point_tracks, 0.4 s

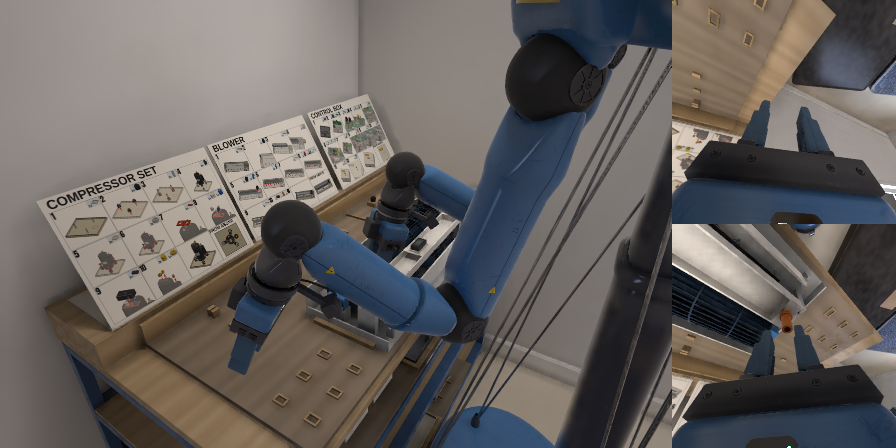R 82 97 895, -23 90 38, 27 43 -86, 30. L -133 191 619, -35 82 46, -23 40 -89, 39. Base. Camera 666, -2 -89 -46
0: (389.0, 217.9, 0.849)
1: (369.4, 262.2, 0.916)
2: (377.5, 274.5, 0.873)
10: (267.7, 291.1, 0.564)
11: (236.9, 365.2, 0.593)
12: (253.7, 338.4, 0.645)
base: (0.000, 0.000, 0.000)

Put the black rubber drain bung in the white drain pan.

0: (388.6, 200.5, 0.915)
1: (371.3, 241.3, 0.989)
2: (375.6, 253.0, 0.941)
10: (267.8, 290.8, 0.565)
11: (237.0, 364.9, 0.593)
12: (253.8, 338.1, 0.646)
